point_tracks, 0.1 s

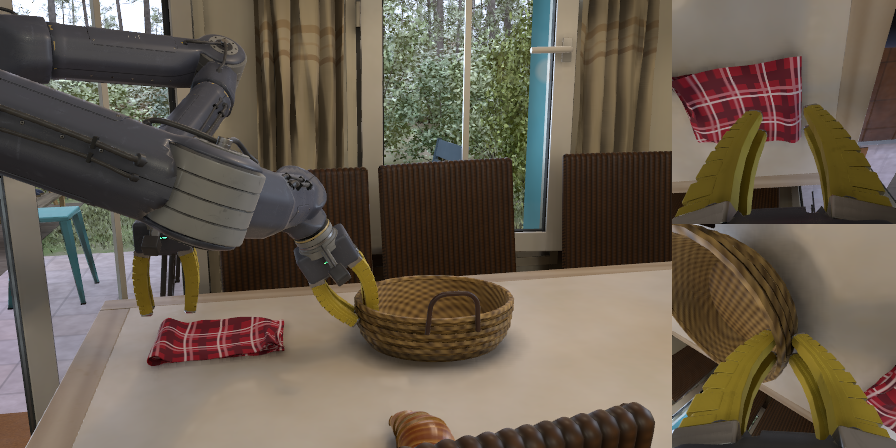R 44 148 1117, 47 78 41, -87 49 5, 15. L -281 141 1120, 2 98 22, -99 6 -15, 51. Camera 1225, -2 -97 -22
0: (327.3, 256.6, 1.068)
1: (370.0, 305.9, 1.116)
2: (351.9, 316.0, 1.118)
10: (162.9, 237.7, 1.094)
11: (146.8, 308.2, 1.115)
12: (189.8, 305.1, 1.126)

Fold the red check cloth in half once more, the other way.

0: (327.6, 256.6, 1.068)
1: (374.0, 303.8, 1.116)
2: (348.0, 318.2, 1.118)
10: (162.9, 237.7, 1.094)
11: (147.1, 308.2, 1.115)
12: (189.6, 305.1, 1.126)
